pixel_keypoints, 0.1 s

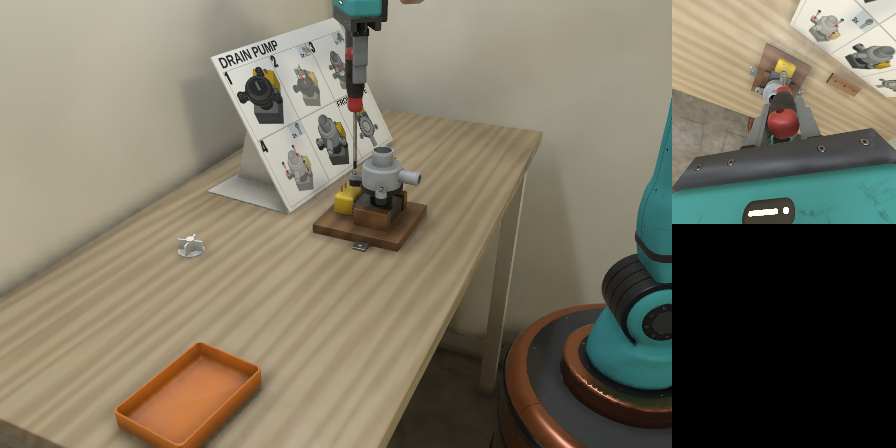R 32 -239 997, 1 88 48, -23 -46 86, 32. Camera 526, 0 -88 -48

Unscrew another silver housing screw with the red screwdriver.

R519156500522280504516269496
